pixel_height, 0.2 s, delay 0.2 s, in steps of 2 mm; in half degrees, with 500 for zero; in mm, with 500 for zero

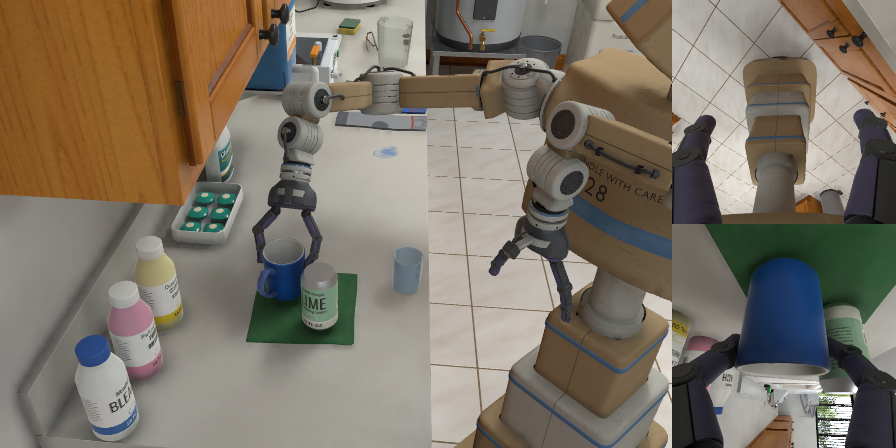R -97 770 943, -12 77 -63, 98 0 -20, 71, tips 0 -45 146, 0 43 146. L 326 733 811, 0 100 0, -63 0 78, 126, tips 0 75 146, 0 -74 147. Camera 1777, 0 59 81, 100 0 0

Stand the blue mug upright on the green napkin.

R284260501500500500485t500520498i500470494 L528290522
